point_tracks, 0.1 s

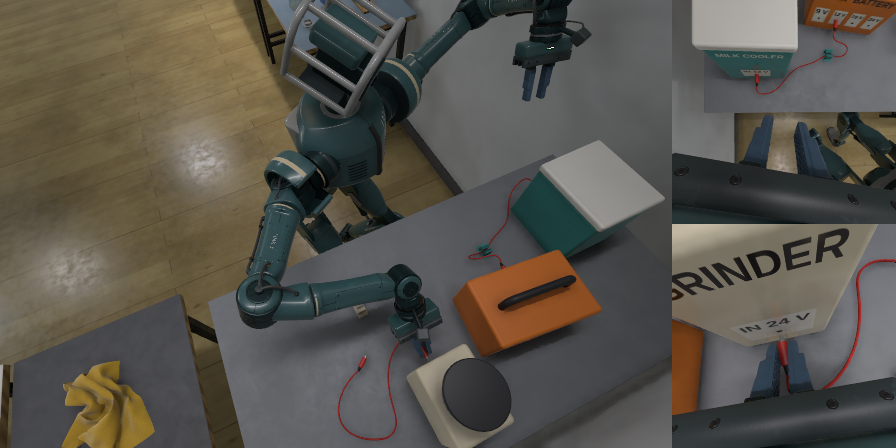R 210 302 809, 31 86 41, -90 40 -15, 11. L 488 -320 830, 14 79 59, -98 20 -4, 26. Base. Camera 1745, -6 -48 -88
0: (411.4, 311.5, 0.759)
1: (428.0, 345.9, 0.811)
2: (417.0, 351.8, 0.806)
10: (544.0, 38.8, 0.759)
11: (524.1, 94.9, 0.829)
12: (541.8, 91.4, 0.831)
base: (0.000, 0.000, 0.000)

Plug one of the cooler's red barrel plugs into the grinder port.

0: (412.6, 313.9, 0.757)
1: (427.3, 349.3, 0.807)
2: (419.9, 353.2, 0.804)
10: (544.0, 38.7, 0.759)
11: (524.1, 94.8, 0.829)
12: (541.8, 91.3, 0.831)
